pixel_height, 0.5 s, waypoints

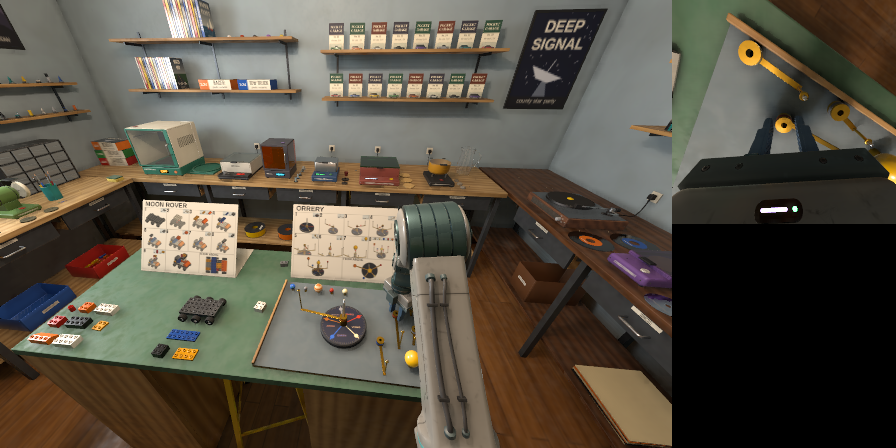R 204 688 539, 0 100 0, 50 0 -87, 31. Base. Camera 717, 0 53 85, 100 0 0

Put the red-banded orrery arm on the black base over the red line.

R395307056500488500469 B500500500
